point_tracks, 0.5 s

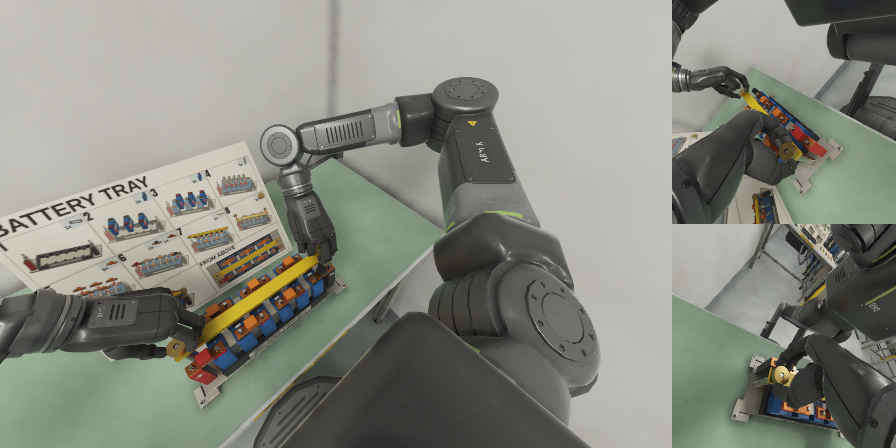R -36 55 498, -4 66 75, 51 66 -56, 23, tips 14 28 124, 24 66 126, 6 66 125, -10 40 61, -21 39 55. L -255 193 358, -4 67 74, -91 27 -30, 24, tips 16 -27 124, 24 -66 125, 6 -66 125, -9 -40 63, -21 -39 57. Base. Head -42 45. Camera 529, 5 -67 -74
0: (317.9, 209.1, 0.408)
1: (314.2, 241.0, 0.509)
2: (323.3, 254.9, 0.486)
3: (0.014, 0.028, 0.124)
4: (0.024, 0.066, 0.126)
5: (0.006, 0.066, 0.125)
6: (-0.010, 0.040, 0.061)
7: (-0.021, 0.039, 0.055)
10: (125.5, 317.7, 0.269)
11: (158.4, 351.0, 0.351)
12: (189.7, 339.0, 0.364)
13: (0.016, -0.027, 0.124)
14: (0.024, -0.066, 0.125)
15: (0.006, -0.066, 0.125)
16: (-0.009, -0.040, 0.063)
17: (-0.021, -0.039, 0.057)
base: (0.000, 0.000, 0.000)
head: (-0.732, 0.787)

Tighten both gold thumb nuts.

0: (318.8, 208.5, 0.409)
1: (322.3, 243.2, 0.506)
2: (315.5, 251.8, 0.490)
3: (0.016, 0.039, 0.122)
4: (0.023, 0.059, 0.124)
5: (0.006, 0.062, 0.124)
6: (-0.010, 0.041, 0.057)
7: (-0.021, 0.040, 0.052)
10: (127.0, 316.8, 0.269)
11: (170.2, 338.9, 0.363)
12: (180.4, 350.1, 0.353)
13: (0.016, -0.037, 0.121)
14: (0.024, -0.063, 0.124)
15: (0.006, -0.062, 0.124)
16: (-0.010, -0.041, 0.057)
17: (-0.021, -0.040, 0.053)
head: (-0.729, 0.787)
